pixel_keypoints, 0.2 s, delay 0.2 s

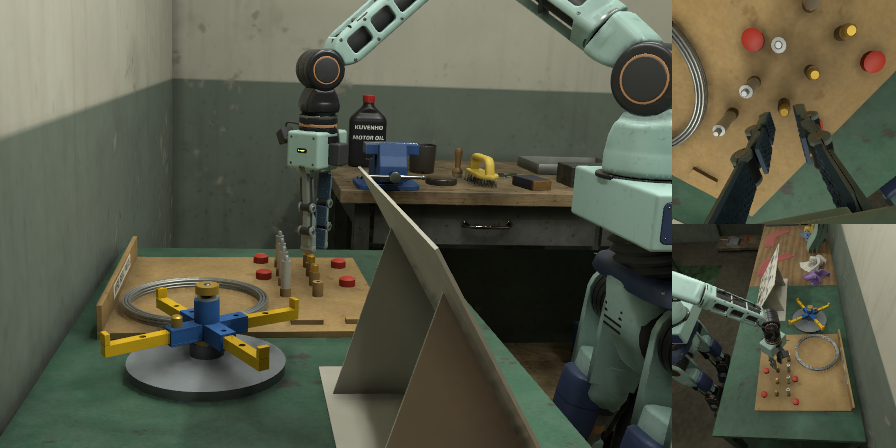R -36 23 1353, -4 98 21, 50 -16 85, 26. Base. Camera 1249, 4 -98 -21

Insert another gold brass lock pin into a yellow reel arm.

R480429502471538500486529503 B500500500
